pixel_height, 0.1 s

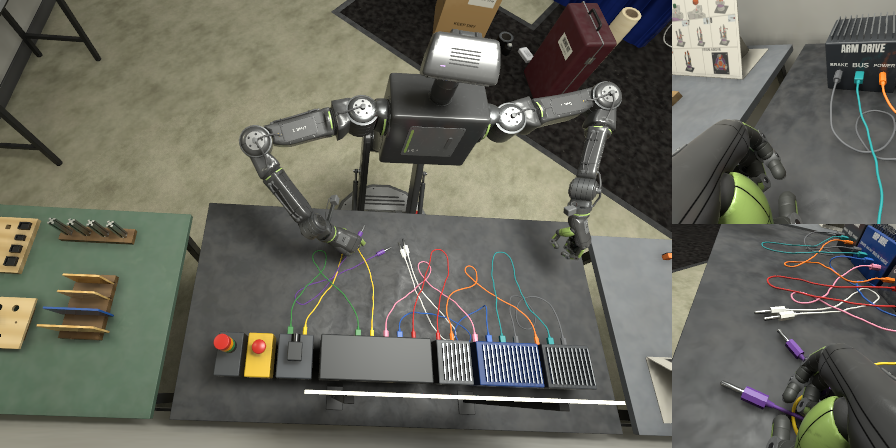R 125 1230 478, 18 93 33, 89 -1 -46, 5, tips 18 33 106, 18 62 108, 6 43 74, -10 40 66, -21 39 60. L 790 1142 414, -30 92 -24, -62 0 79, 5, tips 18 -32 107, 18 -61 108, 7 -44 74, -10 -40 66, -22 -39 60. Base. Camera 1258, 5 92 40, 100 -6 0

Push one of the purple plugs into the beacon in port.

R351238028500500500501i500500500m500500500r500499500l500500500 L557251117500500500499t500500500i500500500m500500499r500500500l501500499 B500500500
